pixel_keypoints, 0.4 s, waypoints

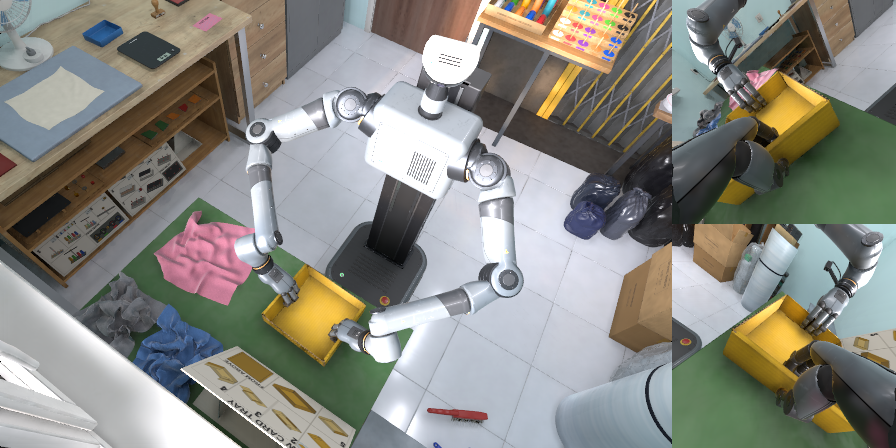R -167 213 1331, -8 53 84, 82 52 -25, 17, tips 18 45 119, 26 78 125, 6 79 125, -15 77 121. L 41 350 1265, -9 53 84, 79 55 -27, 4, tips 19 -54 116, 26 -74 125, 6 -74 125, -15 -74 121. Base. Camera 1274, 8 -53 -84

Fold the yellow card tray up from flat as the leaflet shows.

R442570504441590502446596506t501511495i498478495m500488497r500497500 L521655497518677498515673496t502491494i498522494m500513496r500504499 B500500500
